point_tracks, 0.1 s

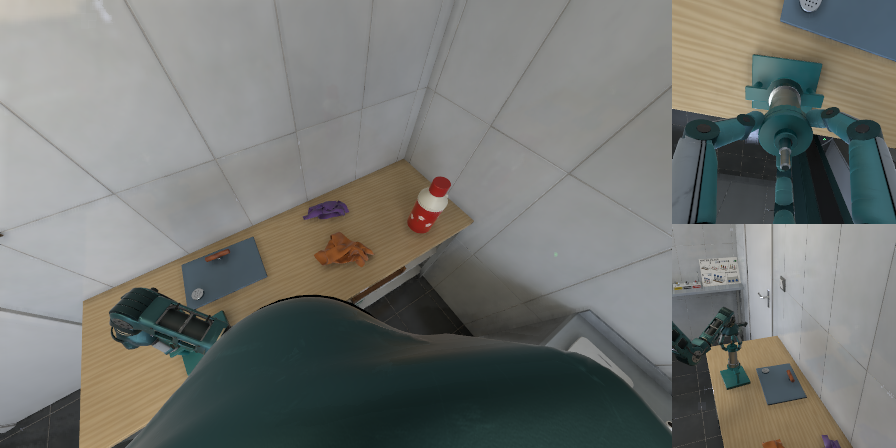R -470 310 638, 0 55 83, 98 -19 12, 51, tips 0 -33 151, 31 18 152, -28 16 152. Base. Camera 924, 0 -55 -84
0: (139.1, 324.8, 0.538)
1: (156.6, 335.1, 0.634)
2: (183.1, 329.0, 0.642)
3: (0.000, -0.033, 0.151)
4: (0.031, 0.018, 0.152)
5: (-0.028, 0.016, 0.152)
base: (0.000, 0.000, 0.000)

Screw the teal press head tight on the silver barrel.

0: (139.7, 325.2, 0.537)
1: (160.7, 332.2, 0.638)
2: (180.4, 331.9, 0.638)
3: (0.000, -0.012, 0.143)
4: (0.002, 0.001, 0.138)
5: (-0.001, 0.001, 0.138)
